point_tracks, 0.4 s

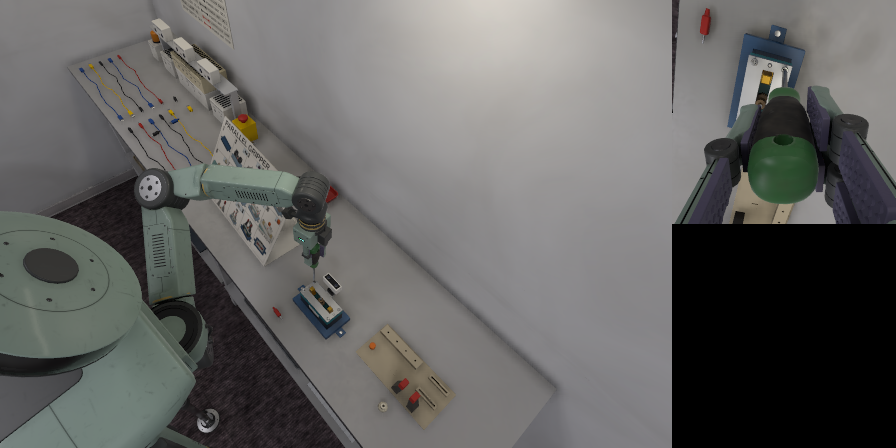R -60 80 1010, -3 59 81, 56 -65 50, 30. Base. Camera 1094, 3 -59 -81
0: (311.3, 226.7, 0.914)
1: (306.4, 260.1, 0.998)
2: (317.8, 246.8, 1.023)
base: (0.000, 0.000, 0.000)

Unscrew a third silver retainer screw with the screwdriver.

0: (311.5, 225.8, 0.911)
1: (309.8, 255.3, 1.003)
2: (314.7, 250.1, 1.013)
